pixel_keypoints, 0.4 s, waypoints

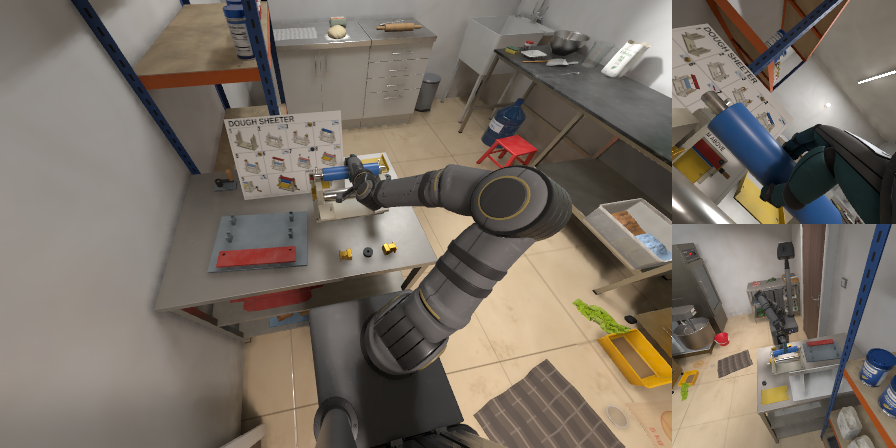R 47 -175 752, -9 0 100, -13 -99 -1, 37, tips 13 14 105, 19 63 105, 4 64 106. Base. Head -11 55. Camera 704, 0 -57 -82

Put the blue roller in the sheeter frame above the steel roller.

R517411514513433512512415512t504535487i499477493m500486496 B500500500
